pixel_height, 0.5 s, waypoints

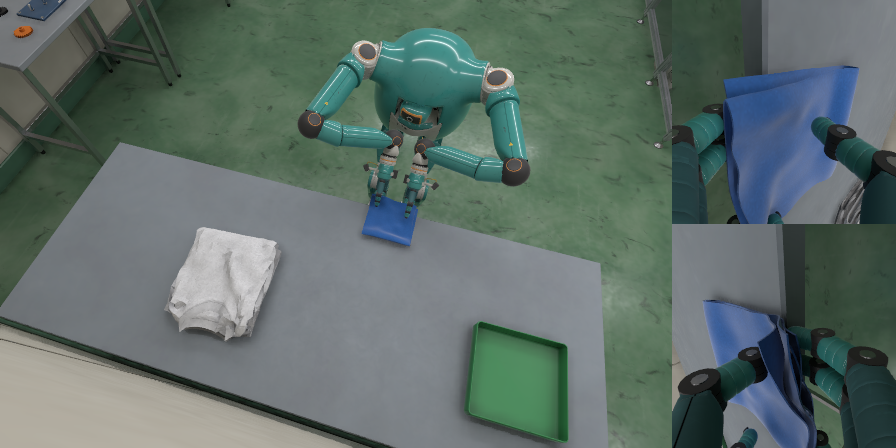R 166 1205 739, -20 71 -68, 20 71 68, 2, tips 0 -10 144, 12 10 145, -12 9 145. L 272 1199 693, -20 71 -68, -20 -71 -68, 45, tips 0 31 145, 12 -31 147, -12 -31 147. Base. Camera 1218, 1 88 47, 100 -1 0

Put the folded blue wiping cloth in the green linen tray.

R377201013500500500498t500506497i500495498m500495498 L407210021500500500483t500492500i500509500m500511500 B500500500
